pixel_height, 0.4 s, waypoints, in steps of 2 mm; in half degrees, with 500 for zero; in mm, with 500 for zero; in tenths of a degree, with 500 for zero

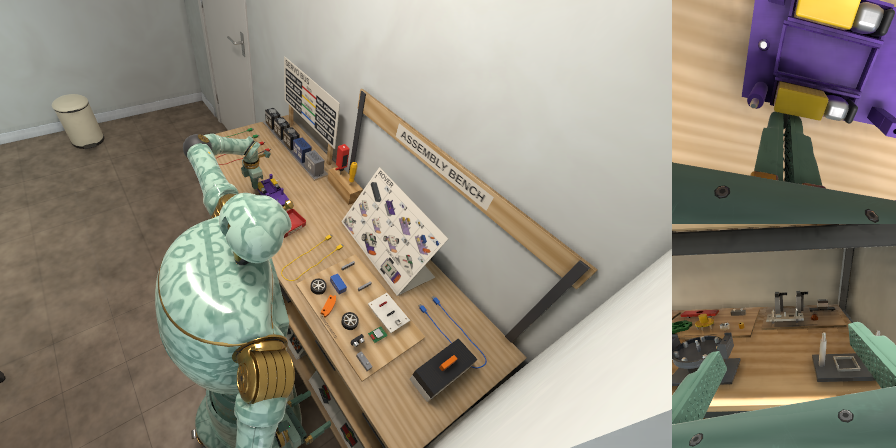R 56 1299 351, 82 7 56, 56 -19 -80, 110. L -265 1124 1227, 3 100 2, 55 1 -83, 4. Base. Camera 2033, 7 74 67, 100 -9 0

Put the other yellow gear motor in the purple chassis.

R316408367 L254186450500500500496 B500500500
